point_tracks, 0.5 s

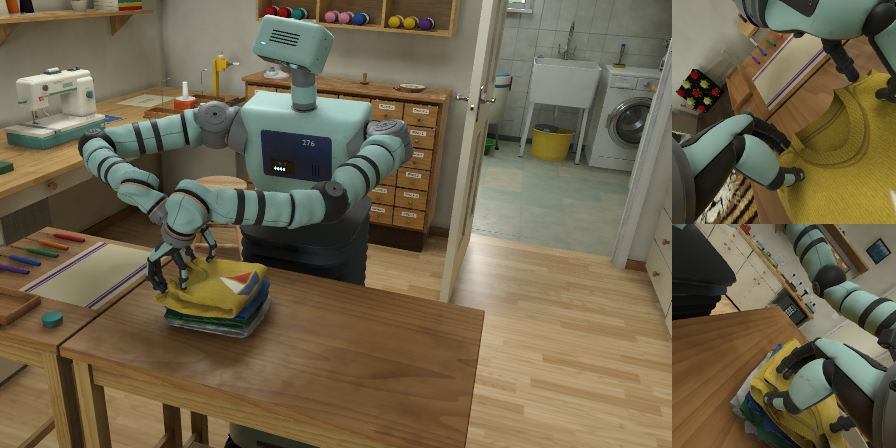R -303 73 1291, 17 92 34, 96 -8 -27, 29, tips 13 18 105, 18 60 105, 3 60 105. L -334 126 1178, 17 92 35, 96 -7 -27, 30, tips 13 -18 105, 18 -61 106, 3 -60 105. Base. Camera 689, 5 -92 -40
0: (186.6, 205.6, 1.250)
1: (190.6, 256.0, 1.298)
2: (210.1, 254.7, 1.284)
3: (0.013, 0.018, 0.105)
4: (0.018, 0.060, 0.105)
5: (0.003, 0.060, 0.105)
10: (156.3, 230.6, 1.136)
11: (183.1, 283.7, 1.172)
12: (161.8, 284.7, 1.185)
13: (0.013, -0.018, 0.105)
14: (0.018, -0.061, 0.106)
15: (0.003, -0.060, 0.105)
base: (0.000, 0.000, 0.000)

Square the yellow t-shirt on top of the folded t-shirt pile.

0: (185.4, 198.9, 1.245)
1: (189.2, 249.8, 1.292)
2: (209.4, 248.4, 1.279)
4: (0.018, 0.061, 0.106)
5: (0.003, 0.061, 0.105)
10: (155.4, 223.5, 1.130)
11: (182.6, 277.1, 1.165)
12: (160.7, 278.2, 1.179)
13: (0.013, -0.017, 0.105)
15: (0.003, -0.062, 0.105)
